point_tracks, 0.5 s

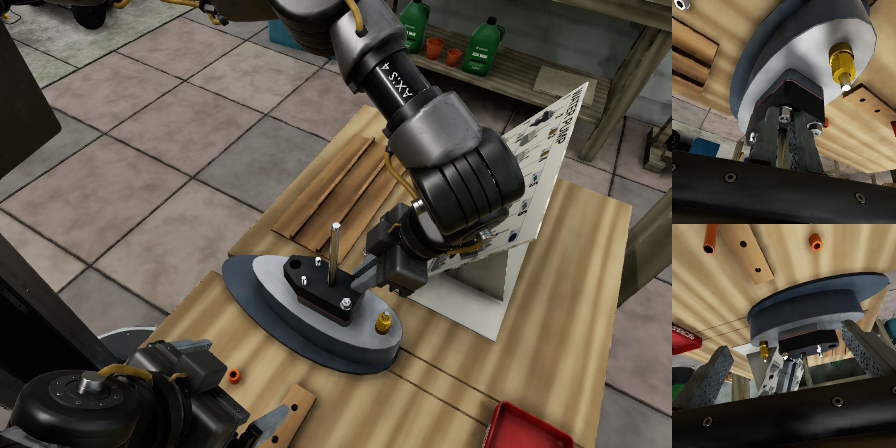R -110 175 466, 31 15 94, -80 -49 34, 110. L 37 80 614, -51 50 70, -12 77 -63, 12. Base. Camera 1468, 5 -63 -77
0: (160.8, 408.6, 0.353)
1: (280.4, 418.6, 0.443)
2: (196.2, 345.8, 0.488)
10: (412.9, 239.0, 0.529)
11: (359.6, 287.0, 0.604)
12: (361.4, 268.3, 0.624)
base: (0.000, 0.000, 0.000)

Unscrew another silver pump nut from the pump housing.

0: (160.5, 408.9, 0.353)
1: (280.5, 418.8, 0.443)
2: (196.1, 345.9, 0.488)
10: (408.2, 224.7, 0.544)
11: (361.6, 283.6, 0.608)
12: (357.1, 272.2, 0.620)
